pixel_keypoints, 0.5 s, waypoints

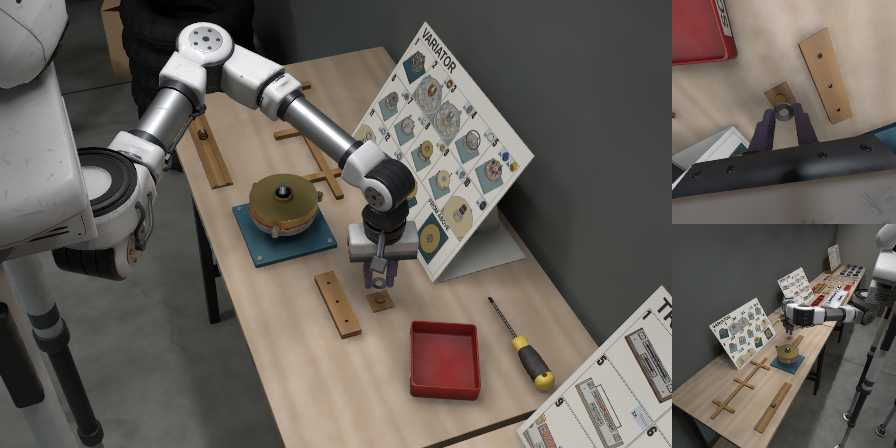R 74 96 1425, -2 69 72, -100 5 -8, 27. Base. Camera 1982, 3 -70 -72

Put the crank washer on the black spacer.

R476382517481460515470460517 B500500500
